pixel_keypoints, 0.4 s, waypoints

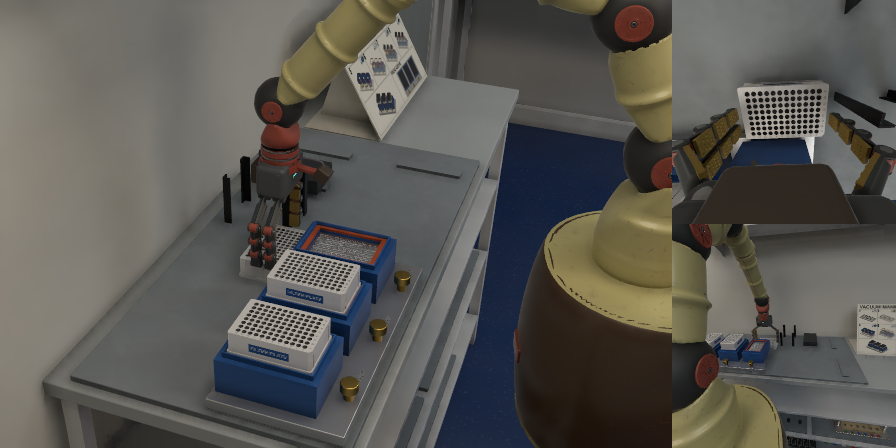R -100 39 1511, -4 84 54, 33 -50 80, 132. Base. Camera 1752, 3 -85 -53

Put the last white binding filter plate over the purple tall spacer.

R443452505426574504459508504 B499500500
